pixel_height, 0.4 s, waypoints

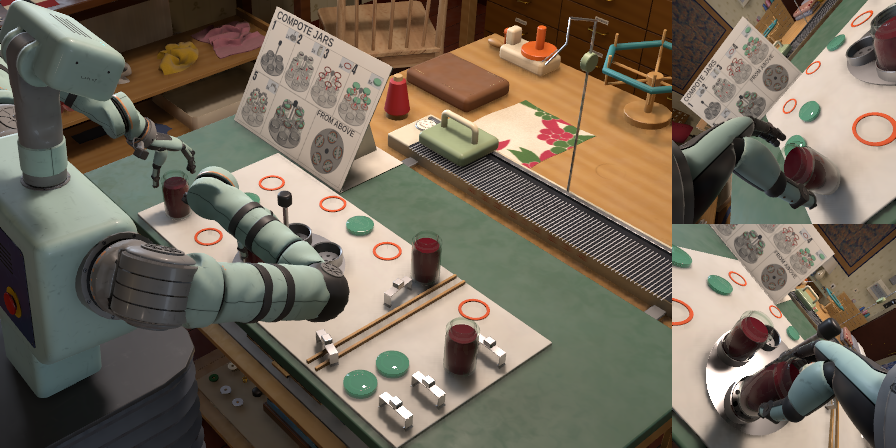R -162 1090 1397, 0 100 0, 72 0 70, 50, tips 13 8 105, 18 71 105, 4 71 105. L -354 1087 1637, 0 100 0, -77 0 -64, 74, tips 13 4 105, 18 -82 105, 3 -83 105. Base. Camera 1195, -1 60 80, 100 1 0

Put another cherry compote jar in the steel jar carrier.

R257255081500500500485t501528494i499481497m501490498 L175188071500502500502t500501500i500499500m500500500 B500499500
